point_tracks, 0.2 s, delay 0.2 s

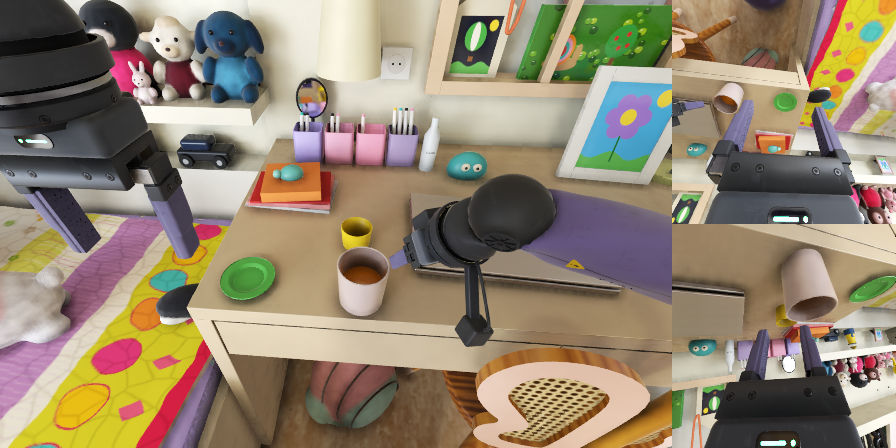R 105 47 419, -23 32 92, -94 16 -30, 35. L -148 9 217, 0 76 65, -100 -5 6, 68. Camera 445, 0 -76 -65
0: (464.8, 231.4, 0.308)
1: (427.3, 253.1, 0.427)
2: (392.9, 260.6, 0.410)
10: (17.2, 45.0, 0.140)
11: (73.2, 232.3, 0.220)
12: (189.7, 238.6, 0.215)

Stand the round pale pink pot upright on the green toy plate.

0: (460.1, 248.7, 0.328)
1: (418.3, 252.4, 0.450)
2: (385.6, 263.6, 0.429)
10: (17.3, 45.3, 0.140)
11: (73.3, 232.4, 0.220)
12: (189.8, 238.8, 0.215)
